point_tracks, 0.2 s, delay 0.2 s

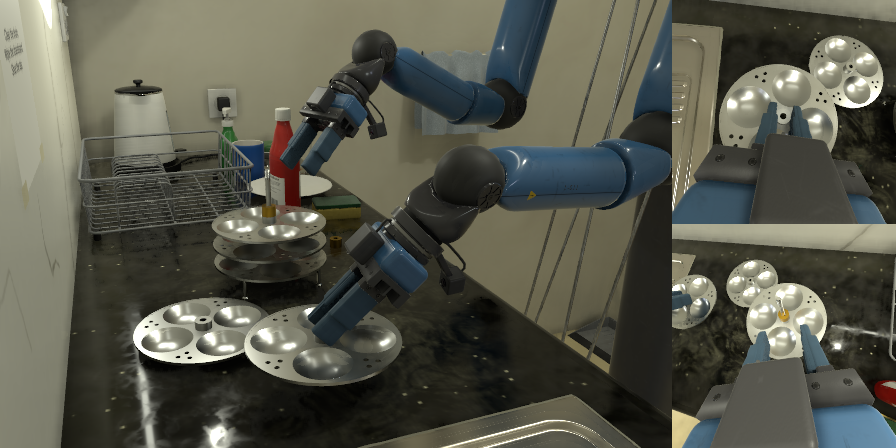R -56 -98 968, -53 82 -21, -66 -25 71, 46. L -12 112 686, -69 71 11, -19 -32 93, 21. Base. Camera 403, 0 -95 -32
0: (340.2, 101.3, 0.993)
1: (312.7, 164.5, 0.945)
2: (287.1, 157.2, 0.991)
10: (400.4, 246.7, 0.673)
11: (321.5, 314.6, 0.705)
12: (327.8, 332.0, 0.667)
base: (0.000, 0.000, 0.000)

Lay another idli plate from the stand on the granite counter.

0: (333.6, 109.2, 0.988)
1: (306.0, 173.3, 0.939)
2: (280.3, 165.6, 0.986)
10: (399.8, 253.9, 0.678)
11: (322.1, 322.9, 0.706)
12: (327.0, 336.7, 0.676)
